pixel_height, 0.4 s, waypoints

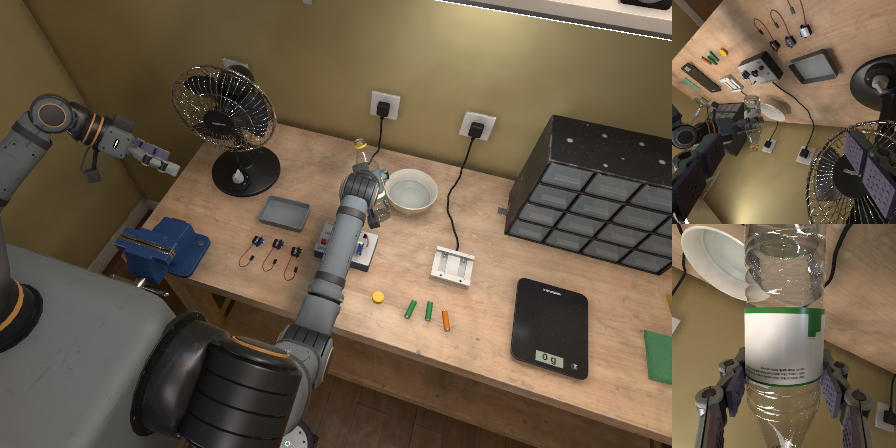R 86 788 687, 17 65 74, -95 29 -4, 58. L -351 668 620, 73 68 8, -49 43 76, 106. Camera 971, 0 82 57, 100 0 0

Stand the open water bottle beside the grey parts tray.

R334174176525462534491 L247181214538526456500
